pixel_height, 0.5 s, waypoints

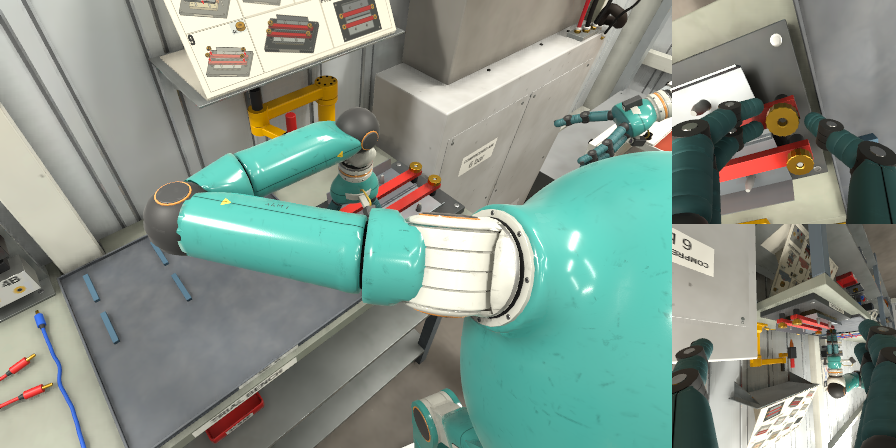R 526 532 728, -83 56 2, -2 0 -100, 126, tips 0 -75 146, 12 74 147, -12 74 147. L 35 608 541, 0 100 0, -96 0 -30, 37, tips 0 27 146, 12 -26 147, -12 -26 147. Base. Camera 683, 0 74 67, 100 0 0

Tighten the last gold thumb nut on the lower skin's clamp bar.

R572140151500500500500t500500500i500500500m500500500 L352226075500498500490t500495500i500505500m500505500
